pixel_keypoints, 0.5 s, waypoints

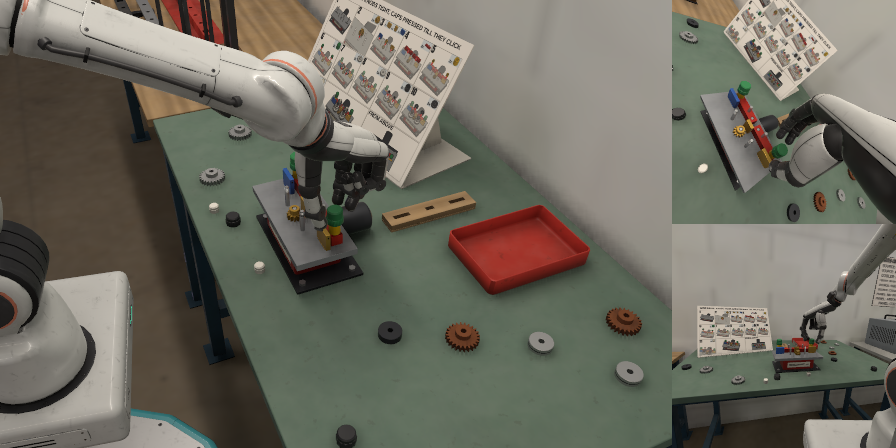R -5 -26 1001, 1 78 63, 56 -52 64, 44, tips 22 34 177, 33 99 178, 9 99 177, -14 57 94, -30 56 85. Base. Camera 755, 0 -77 -64

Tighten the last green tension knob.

R497377499501495494493455506t500500500r500500499l500500499 B500500500
